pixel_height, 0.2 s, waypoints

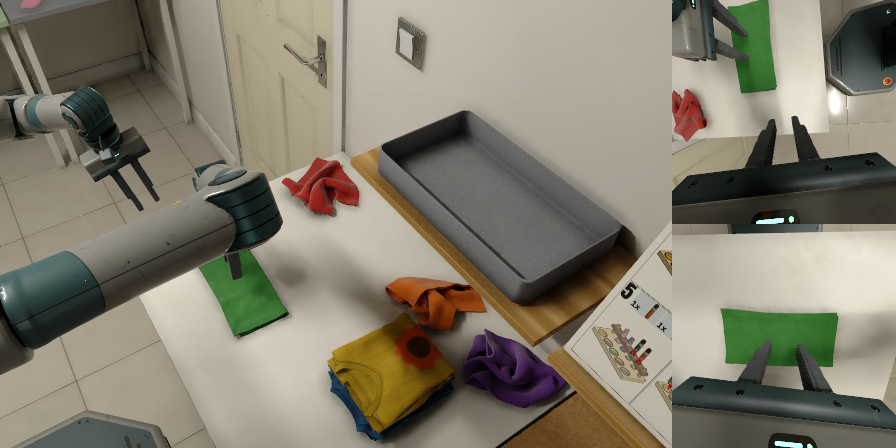R -232 1040 855, 1 100 0, -40 0 92, 46. L -427 933 958, 23 97 2, -82 21 -53, 29. Base. Camera 1115, 0 73 69, 100 0 0

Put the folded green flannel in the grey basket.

R234270047500487501500 L145199182 B500500500
